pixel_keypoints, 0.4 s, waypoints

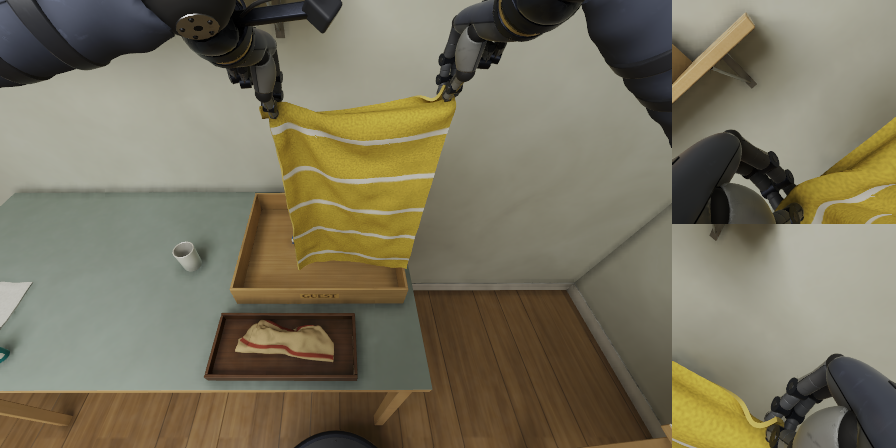R 165 -191 413, 0 49 87, 0 -87 49, 0, tips 19 44 123, 25 54 125, 7 51 123, -10 43 56, -22 42 51. L -98 -174 432, 0 49 87, 0 87 -49, 1, tips 19 -41 123, 23 -59 126, 5 -56 124, -10 -43 56, -22 -42 51. Base. Head 0 49. Camera 802, 0 -66 -75

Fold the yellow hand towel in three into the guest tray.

R647152497610306498609293498t500520490i496488495m499493496r500500500l500500500 L408194499430332502431321497t499481491i498514495m500510495r500500501l500500500 B500500497
